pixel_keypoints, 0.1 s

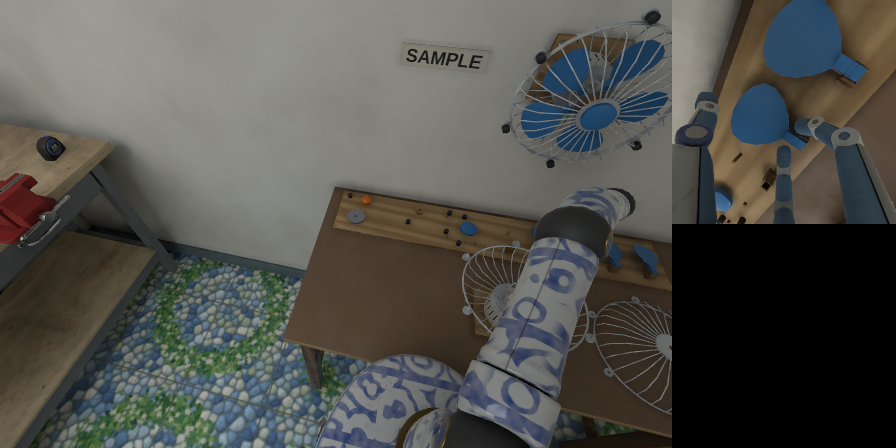R 620 61 905, 6 41 91, -22 89 -39, 73, tips 0 -87 146, 20 11 147, -20 11 146. Base. Camera 1548, 0 -63 -78

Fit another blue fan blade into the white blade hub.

R733508507707512504708551508t500501500i500500499m500499500 B500500500
